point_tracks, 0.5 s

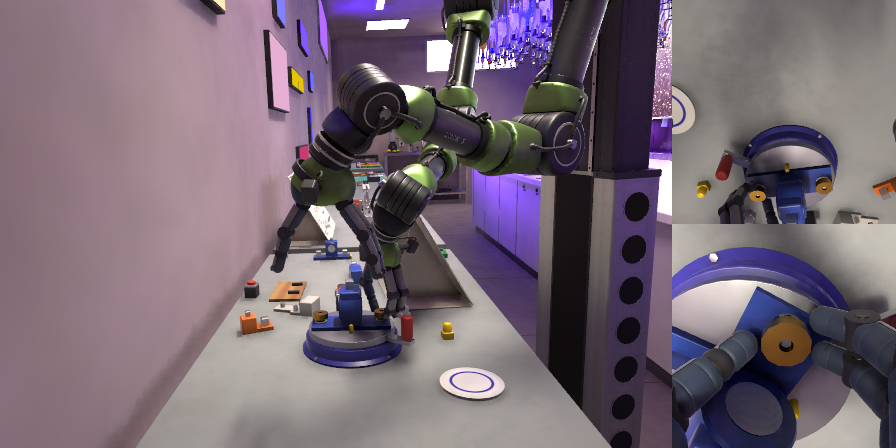R 90 163 971, 4 98 18, 54 13 -83, 31, tips 0 -24 145, 12 23 147, -12 23 147. L -13 57 704, 4 98 18, -96 -1 29, 126, tips 0 75 145, 12 -74 147, -12 -74 147. Base. Camera 415, -4 -98 -18
0: (379.7, 246.7, 0.949)
1: (373.3, 303.1, 0.992)
2: (389.4, 310.2, 0.950)
3: (0.000, -0.024, 0.145)
4: (0.012, 0.023, 0.147)
5: (-0.012, 0.023, 0.147)
10: (321.6, 178.8, 0.683)
11: (277.8, 261.7, 0.725)
12: (376.2, 265.4, 0.683)
13: (0.000, 0.075, 0.145)
14: (0.012, -0.074, 0.147)
15: (-0.012, -0.074, 0.147)
base: (0.000, 0.000, 0.000)

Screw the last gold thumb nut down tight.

0: (379.5, 246.8, 0.951)
1: (374.7, 304.1, 0.989)
2: (387.3, 309.6, 0.955)
3: (0.000, -0.022, 0.146)
4: (0.012, 0.014, 0.147)
5: (-0.012, 0.020, 0.147)
10: (321.7, 178.7, 0.683)
11: (277.9, 261.6, 0.726)
12: (376.3, 265.2, 0.684)
